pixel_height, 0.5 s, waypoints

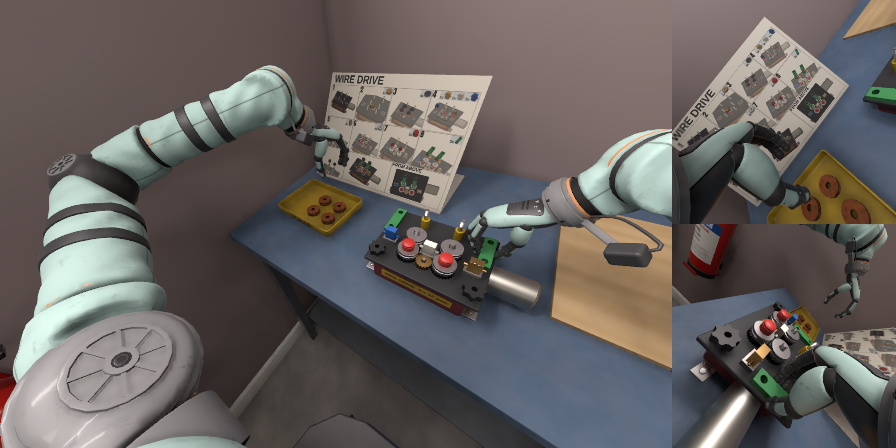R 222 339 243, 0 100 0, -80 0 60, 17, tips 13 25 105, 20 54 106, 6 55 106. L -44 272 463, 0 100 0, -72 0 -69, 48, tips 13 -9 105, 20 -70 105, 5 -70 106. Base. Camera 415, -9 70 71, 99 13 0

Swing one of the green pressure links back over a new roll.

R493240101500500500483t502517494i499491498m499492497 L332166143500500500501t500500500i500500500m500500500 B500500500
